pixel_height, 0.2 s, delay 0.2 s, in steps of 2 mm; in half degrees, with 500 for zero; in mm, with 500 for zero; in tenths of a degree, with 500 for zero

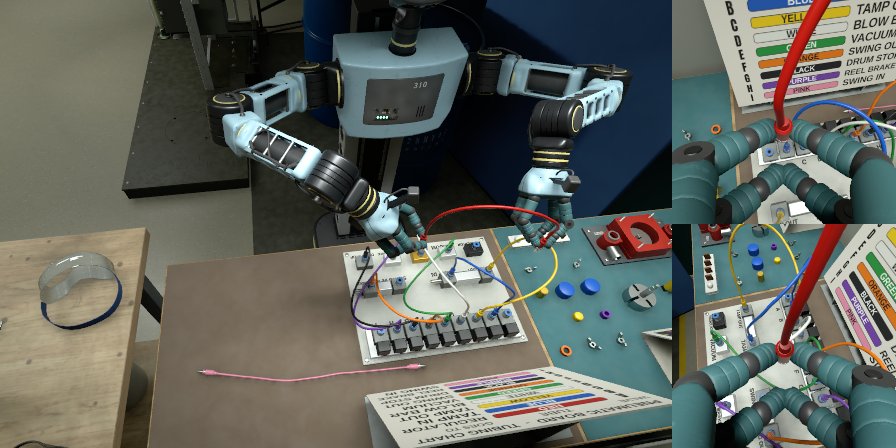R 161 624 400, 70 71 -7, -10 0 -99, 5, tips 19 -10 129, 19 11 130, -19 5 130, -19 -4 130. L 399 622 409, -4 73 -68, -100 0 5, 5, tips 18 10 130, 19 -11 130, -19 -5 130, -19 4 130. Base. Camera 1786, 2 82 57, 100 -3 0

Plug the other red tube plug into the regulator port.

R411241581500500500495t500522488i500466477m500469477r500531477 L535238582500500500495t500478488i502534477m500531477r500469476 B491550500
